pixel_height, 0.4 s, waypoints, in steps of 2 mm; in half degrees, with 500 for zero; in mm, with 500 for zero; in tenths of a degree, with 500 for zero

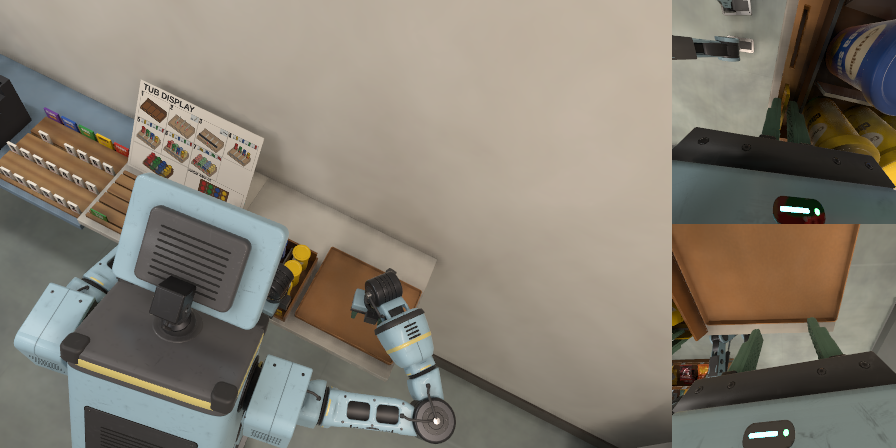R 281 1341 466, 1 100 0, 97 -1 -24, 63. L 25 1448 519, 0 100 0, 43 0 90, 10. Base. Camera 2335, 13 86 49, 99 -14 0

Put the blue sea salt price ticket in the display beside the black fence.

R366316497 L272296488500500500500 B500500500
